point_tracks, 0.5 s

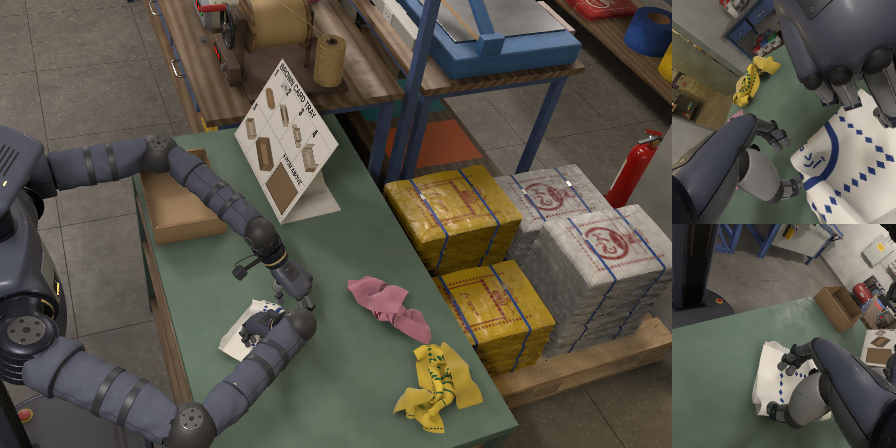R -178 290 1593, -8 68 73, -72 -55 43, 45, tips 15 17 124, 24 77 125, 6 77 125, -10 40 66, -21 39 60. L -111 202 1689, -8 63 77, -84 -46 29, 45, tips 15 -17 124, 24 -77 126, 6 -77 126, -10 -40 66, -22 -39 59. Base. Camera 2270, 11 -69 -72
0: (258.4, 318.2, 1.505)
1: (267.8, 357.0, 1.579)
2: (248.8, 339.3, 1.607)
3: (0.015, 0.017, 0.124)
4: (0.024, 0.077, 0.125)
5: (0.006, 0.077, 0.125)
6: (-0.010, 0.040, 0.066)
7: (-0.021, 0.039, 0.060)
10: (291.4, 277.3, 1.597)
11: (279.2, 298.8, 1.699)
12: (300.8, 311.9, 1.679)
13: (0.015, -0.017, 0.124)
14: (0.024, -0.077, 0.126)
15: (0.006, -0.077, 0.126)
16: (-0.010, -0.040, 0.066)
17: (-0.022, -0.039, 0.059)
base: (0.000, 0.000, 0.000)

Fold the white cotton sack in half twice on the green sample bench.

0: (251.5, 319.3, 1.482)
1: (253.3, 362.6, 1.546)
2: (248.0, 338.7, 1.589)
10: (277.8, 260.5, 1.607)
11: (264.1, 284.1, 1.705)
12: (286.8, 295.4, 1.691)
14: (0.024, -0.078, 0.126)
15: (0.007, -0.077, 0.126)
17: (-0.021, -0.039, 0.059)
